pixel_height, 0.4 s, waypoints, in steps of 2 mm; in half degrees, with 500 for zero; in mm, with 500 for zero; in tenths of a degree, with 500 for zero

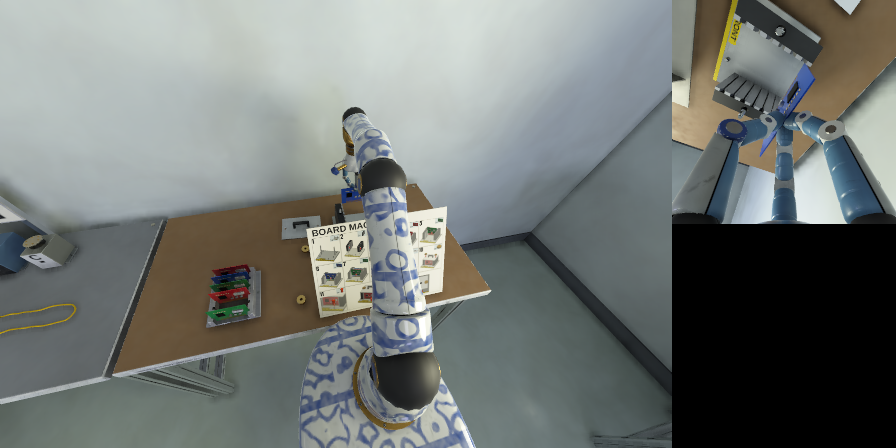R 74 565 686, 8 100 -2, -16 3 99, 0, tips 0 -8 146, 5 4 146, -5 4 146. Base. Camera 1595, 0 75 66, 100 0 0

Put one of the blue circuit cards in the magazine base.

R354188510500500500509t500517491i482489486m519489487 B500500500
